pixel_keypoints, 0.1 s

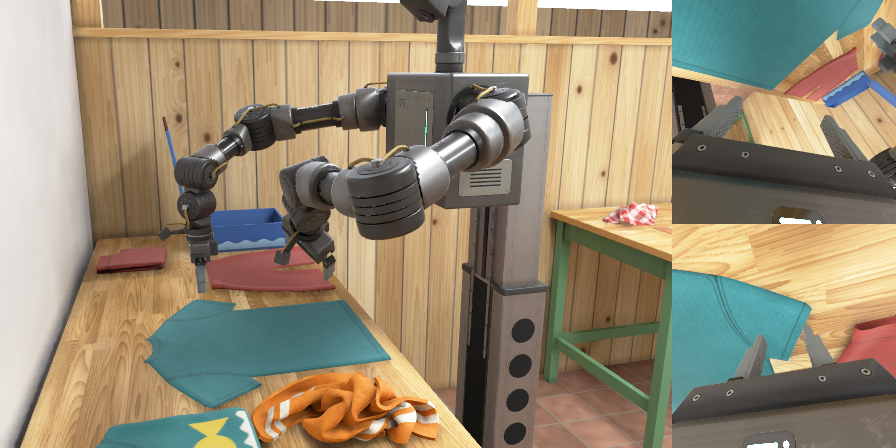R -343 153 1585, 0 97 24, -26 -23 94, 50. L -57 68 1337, -1 48 88, -68 -64 35, 110. Base. Camera 590, 0 -97 -24

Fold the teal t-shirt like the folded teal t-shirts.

R363520500 L477500527470518528494584506 B500500500
